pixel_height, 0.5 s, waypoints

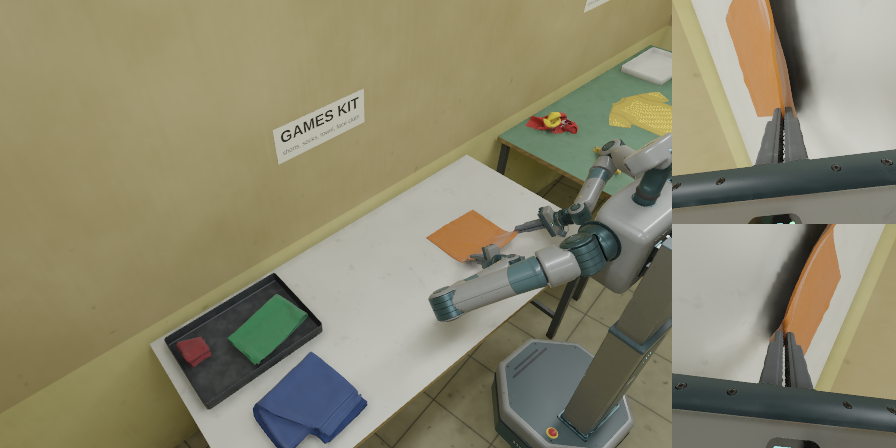R 694 1555 1521, -72 62 32, -56 -79 26, 4. L 474 1555 1369, -31 62 72, 24 79 -57, 3. Base. Camera 1625, -4 70 72, 100 6 0

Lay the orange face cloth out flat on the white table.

R523240028500500500501 L478268030500500500501 B500500500
